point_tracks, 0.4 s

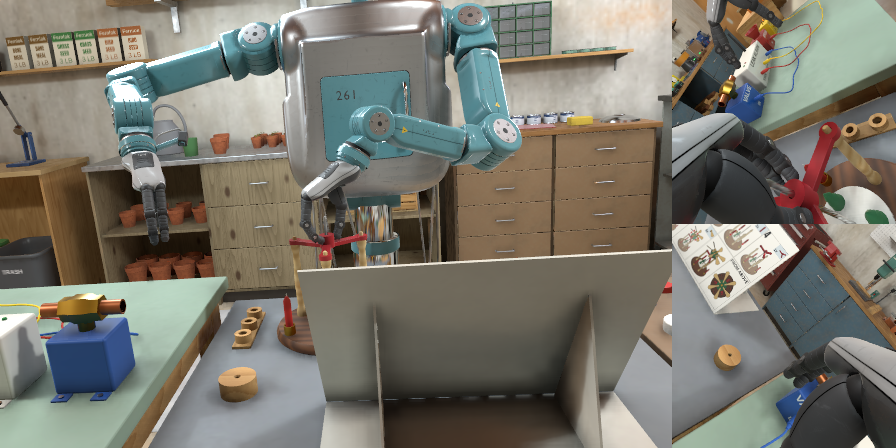R -313 7 993, 8 97 24, 32 21 -93, 96, tips 15 -12 123, 21 106 124, 4 106 125. L -20 20 1046, 8 97 23, 90 -17 40, 24, tips 15 -24 125, 22 -64 126, 5 -61 125. Base. Camera 469, -8 -97 -25
0: (147.5, 160.0, 0.964)
1: (157.8, 220.5, 1.047)
2: (159.6, 234.4, 0.939)
3: (0.015, -0.012, 0.123)
4: (0.021, 0.106, 0.124)
5: (0.004, 0.106, 0.125)
10: (319.0, 169.9, 1.018)
11: (334.8, 231.5, 1.055)
12: (313.6, 235.5, 1.037)
13: (0.015, -0.024, 0.125)
14: (0.022, -0.064, 0.126)
15: (0.005, -0.061, 0.125)
base: (0.000, 0.000, 0.000)

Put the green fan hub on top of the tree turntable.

4: (0.021, 0.106, 0.125)
10: (318.1, 162.6, 1.014)
11: (338.4, 223.8, 1.055)
12: (308.0, 229.4, 1.030)
13: (0.015, -0.016, 0.124)
14: (0.022, -0.075, 0.126)
15: (0.005, -0.075, 0.125)
